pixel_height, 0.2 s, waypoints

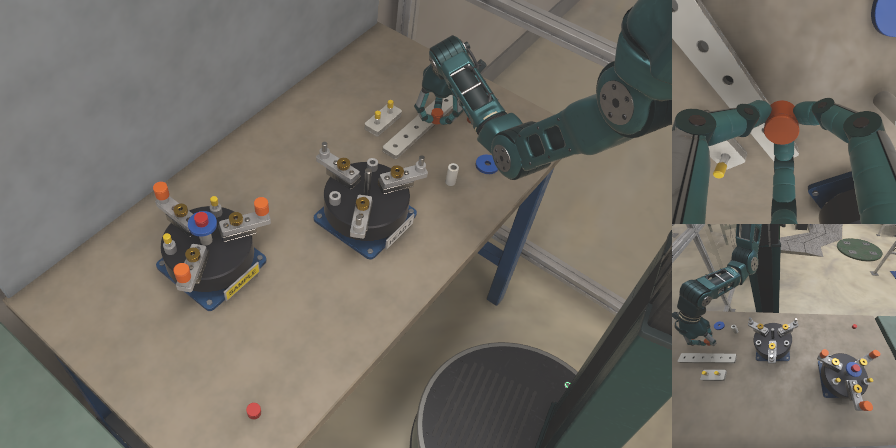R 247 1134 1177, 0 100 0, -16 0 -99, 21, tips 0 -21 152, 15 9 151, -15 9 151. Camera 1221, 1 80 60, 100 -1 0

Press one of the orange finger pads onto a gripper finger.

R425100145499492500486t500528483i466481473m533480473
